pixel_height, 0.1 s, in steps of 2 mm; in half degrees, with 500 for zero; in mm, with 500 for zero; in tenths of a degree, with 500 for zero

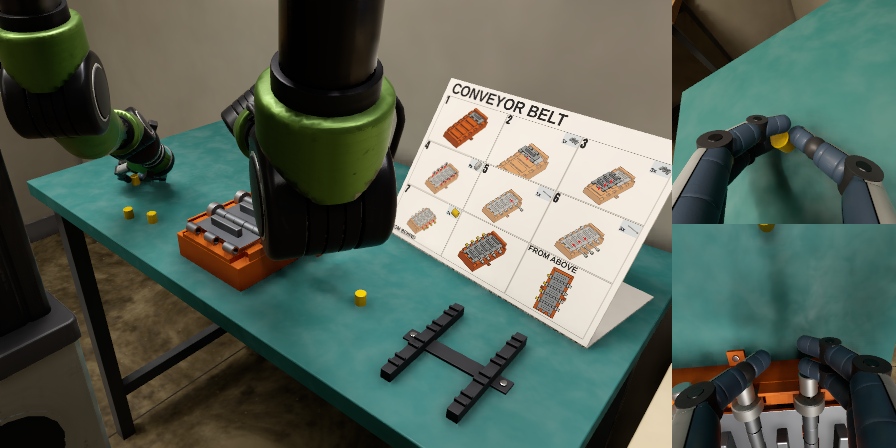R -57 470 768, 0 100 0, -66 0 -75, 24, tips 0 -21 146, 12 20 146, -12 20 147. L -438 516 1117, -54 57 62, 84 42 35, 4, tips 0 13 144, 12 -3 142, -12 -14 146. Base. Camera 1379, 0 50 87, 100 0 0

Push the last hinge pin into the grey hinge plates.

R297238454500500500501t500500500i500501500m500501500 L136174431500500500496t500491497i500501500m500518492 B500500500
